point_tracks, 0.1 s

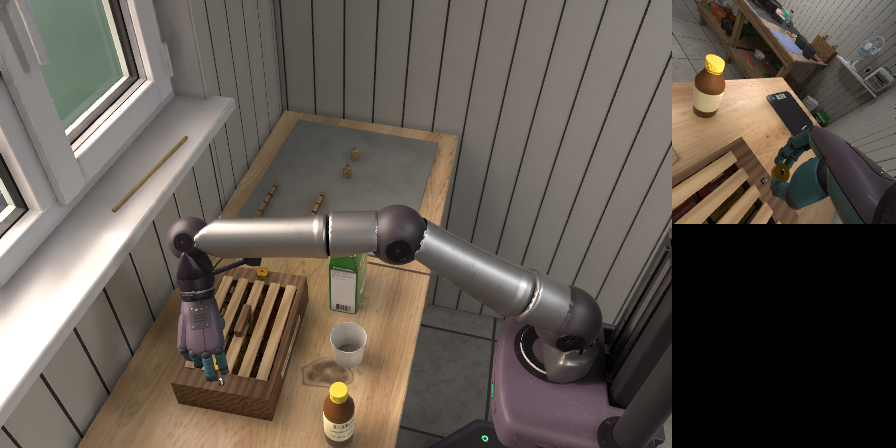R -212 250 1039, 1 72 69, 17 68 -71, 19, tips 16 29 124, 24 62 126, 5 65 125, -10 43 56, -22 41 51. Base. Camera 1052, -1 -72 -69
0: (206.9, 321.1, 0.956)
1: (217.5, 352.0, 1.053)
2: (218.0, 370.6, 1.025)
3: (0.016, 0.029, 0.124)
4: (0.024, 0.062, 0.126)
5: (0.005, 0.065, 0.125)
6: (-0.010, 0.043, 0.056)
7: (-0.022, 0.041, 0.051)
base: (0.000, 0.000, 0.000)

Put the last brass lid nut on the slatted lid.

0: (202.6, 341.2, 0.963)
1: (213.2, 373.6, 1.055)
2: (214.0, 385.3, 1.038)
3: (0.017, 0.041, 0.121)
4: (0.024, 0.055, 0.124)
5: (0.006, 0.060, 0.123)
7: (-0.021, 0.041, 0.051)
